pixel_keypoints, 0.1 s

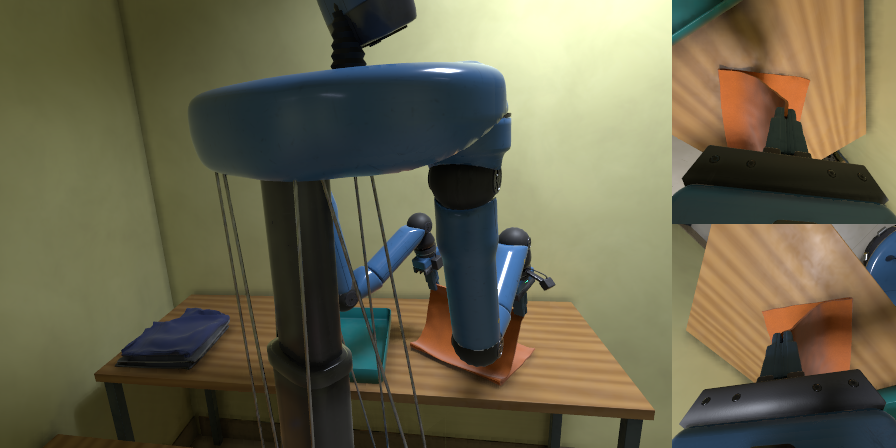R 508 237 1152, 27 86 44, -70 49 -52, 3. L 315 197 1347, 29 87 41, 70 -48 53, 3. Base. Camera 746, -7 -96 -25

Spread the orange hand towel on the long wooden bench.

R683578516686630510683634514 L593548513600592509597596513 B500500500
